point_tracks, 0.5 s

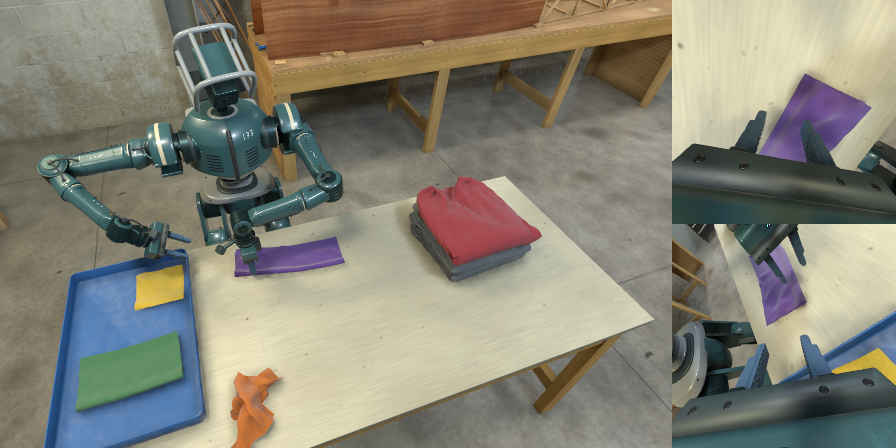R -504 81 1356, 72 29 63, 2 89 -45, 45. L -291 142 1392, 1 71 70, -36 -66 67, 49. Base. Camera 1938, 0 -71 -70
0: (148.3, 237.5, 1.281)
1: (185.9, 238.3, 1.371)
2: (183.1, 256.3, 1.341)
10: (244.6, 240.6, 1.307)
11: (248.1, 257.2, 1.415)
12: (252.5, 271.7, 1.369)
base: (0.000, 0.000, 0.000)

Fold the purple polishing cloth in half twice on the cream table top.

0: (148.4, 237.5, 1.281)
1: (186.0, 238.4, 1.371)
2: (183.2, 256.3, 1.342)
10: (234.5, 246.2, 1.302)
11: (238.6, 263.3, 1.407)
12: (242.7, 276.8, 1.365)
